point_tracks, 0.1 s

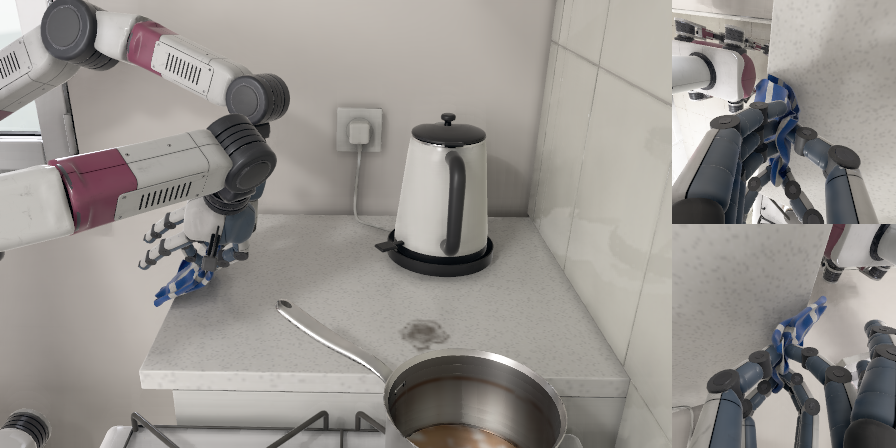R -188 53 937, -31 59 75, -95 -18 -25, 2, tips 0 -12 145, 23 86 141, 0 8 146, -23 86 141. L -187 21 1005, -33 86 40, 94 27 18, 1, tips 0 8 143, 23 -6 145, 0 -11 147, -23 -6 145. Camera 1416, 0 -91 -41
0: (220.8, 209.6, 0.847)
1: (214.2, 260.3, 0.940)
2: (199.2, 257.8, 0.935)
3: (0.000, -0.012, 0.145)
4: (0.023, 0.086, 0.141)
5: (0.000, 0.008, 0.146)
6: (-0.023, 0.086, 0.141)
10: (236.4, 168.7, 0.957)
11: (222.8, 238.5, 1.007)
12: (209.7, 234.9, 1.003)
13: (0.000, 0.008, 0.143)
14: (0.023, -0.006, 0.145)
15: (0.000, -0.011, 0.147)
16: (-0.023, -0.006, 0.145)

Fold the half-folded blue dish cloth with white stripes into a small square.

0: (228.2, 211.6, 0.849)
1: (221.0, 262.3, 0.941)
2: (207.4, 260.2, 0.936)
3: (0.000, -0.007, 0.143)
4: (0.023, 0.085, 0.142)
5: (0.000, 0.002, 0.144)
6: (-0.023, 0.087, 0.140)
10: (242.7, 170.8, 0.958)
11: (229.6, 240.6, 1.008)
12: (216.8, 237.2, 1.004)
13: (0.000, 0.004, 0.141)
14: (0.023, -0.007, 0.145)
15: (0.000, -0.005, 0.145)
16: (-0.023, -0.005, 0.145)
